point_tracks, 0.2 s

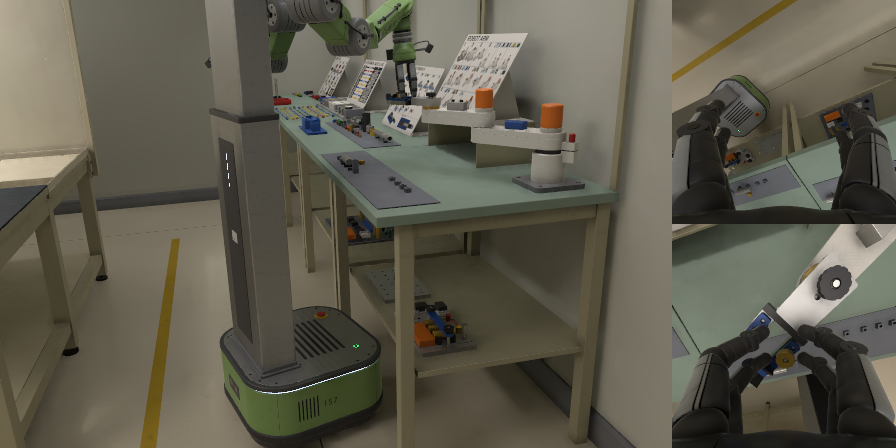R 222 -410 1843, 13 95 30, -2 30 -95, 31, tips 19 -23 147, 18 23 147, -18 24 147, -18 -24 147. L -382 -462 2171, 5 95 30, 27 -30 91, 126, tips 18 74 147, 18 -74 147, -18 -74 147, -18 74 147. Base. Camera 1196, -4 -95 -30
0: (402.8, 51.3, 1.808)
1: (405.7, 90.4, 1.868)
2: (407.3, 91.9, 1.819)
3: (0.019, -0.023, 0.147)
4: (0.018, 0.023, 0.147)
5: (-0.018, 0.024, 0.147)
6: (-0.018, -0.024, 0.147)
10: (227.5, 63.0, 2.135)
11: (239.3, 94.7, 2.238)
12: (221.9, 99.1, 2.105)
13: (0.018, 0.074, 0.147)
14: (0.018, -0.074, 0.147)
15: (-0.018, -0.074, 0.147)
16: (-0.018, 0.074, 0.147)
base: (0.000, 0.000, 0.000)

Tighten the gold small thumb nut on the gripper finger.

0: (402.7, 51.4, 1.807)
1: (405.8, 90.6, 1.864)
2: (407.1, 91.9, 1.822)
3: (0.019, -0.018, 0.147)
4: (0.018, 0.019, 0.147)
5: (-0.018, 0.020, 0.147)
6: (-0.018, -0.019, 0.147)
